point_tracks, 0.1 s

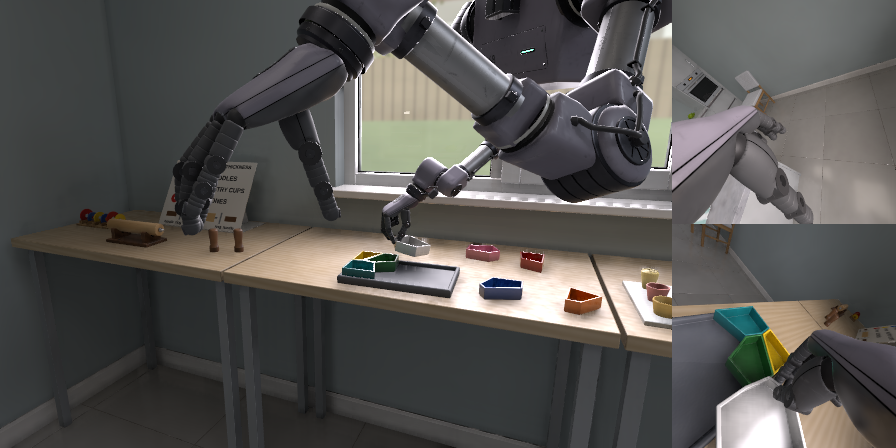R 177 45 1297, 2 97 24, -100 2 0, 0, tips 15 38 124, 21 52 125, 5 51 124, -12 42 56, -28 40 51. L -62 -11 382, 1 97 23, 98 -6 21, 96, tips 15 12 123, 26 -105 124, 5 -106 125, -16 -106 122, -40 -102 103. Base. Camera 429, -1 -97 -23
0: (395.1, 198.6, 1.269)
1: (397.7, 238.1, 1.297)
2: (391.0, 238.2, 1.297)
3: (0.015, 0.038, 0.124)
4: (0.021, 0.052, 0.125)
5: (0.005, 0.051, 0.124)
6: (-0.012, 0.042, 0.056)
7: (-0.028, 0.040, 0.051)
10: (257.2, 66.2, 0.355)
11: (328.7, 206.9, 0.395)
12: (195.3, 214.0, 0.370)
13: (0.015, 0.012, 0.123)
14: (0.026, -0.105, 0.124)
15: (0.005, -0.106, 0.125)
16: (-0.016, -0.106, 0.122)
17: (-0.040, -0.102, 0.103)
base: (0.000, 0.000, 0.000)

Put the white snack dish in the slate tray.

0: (397.2, 200.0, 1.241)
1: (399.7, 240.2, 1.271)
2: (393.0, 240.6, 1.268)
3: (0.018, 0.063, 0.112)
4: (0.020, 0.039, 0.118)
5: (0.005, 0.042, 0.118)
7: (-0.027, 0.040, 0.051)
10: (256.7, 66.0, 0.354)
11: (328.3, 206.8, 0.394)
12: (194.8, 214.0, 0.370)
